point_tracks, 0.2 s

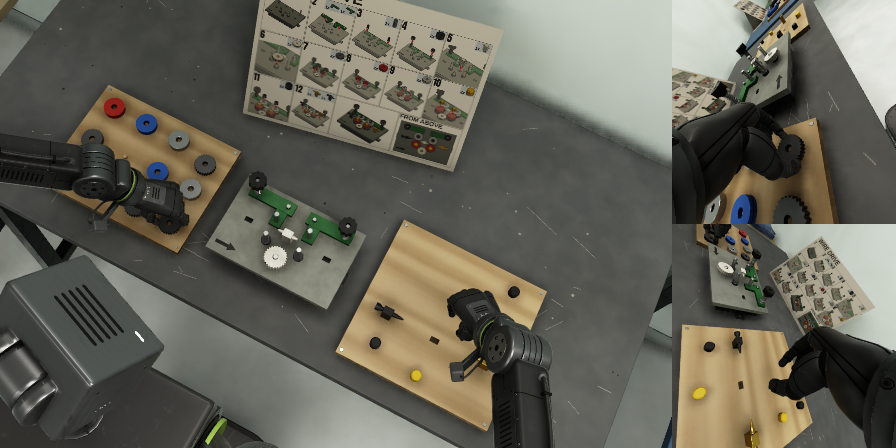R 192 157 1297, -8 36 93, -30 -90 32, 11, tips 13 23 104, 13 56 106, 5 36 63, -8 34 55, -18 33 50. L -298 -4 1462, -5 36 93, -100 -5 -4, 20, tips 12 -17 104, 12 -62 105, 5 -37 55, -8 -33 50, -18 -33 45. Base. Camera 1396, 8 -36 -93
0: (473.5, 301.0, 1.186)
1: (459.1, 330.7, 1.292)
2: (452.3, 312.6, 1.302)
3: (0.013, 0.023, 0.104)
4: (0.013, 0.056, 0.106)
5: (0.005, 0.036, 0.063)
6: (-0.008, 0.034, 0.055)
7: (-0.018, 0.033, 0.050)
10: (158.2, 194.4, 1.351)
11: (156.9, 220.3, 1.462)
12: (179.5, 221.5, 1.463)
13: (0.012, -0.017, 0.104)
14: (0.012, -0.062, 0.105)
15: (0.005, -0.037, 0.055)
16: (-0.008, -0.033, 0.050)
17: (-0.018, -0.033, 0.045)
base: (0.000, 0.000, 0.000)

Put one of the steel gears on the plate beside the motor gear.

0: (473.3, 300.9, 1.186)
1: (458.9, 330.6, 1.292)
2: (452.2, 312.6, 1.302)
3: (0.012, 0.023, 0.104)
5: (0.005, 0.037, 0.062)
10: (158.2, 193.9, 1.349)
11: (161.2, 220.1, 1.460)
12: (175.4, 220.8, 1.461)
13: (0.013, -0.030, 0.102)
14: (0.014, -0.049, 0.103)
15: (0.005, -0.037, 0.053)
16: (-0.008, -0.034, 0.048)
17: (-0.018, -0.034, 0.043)
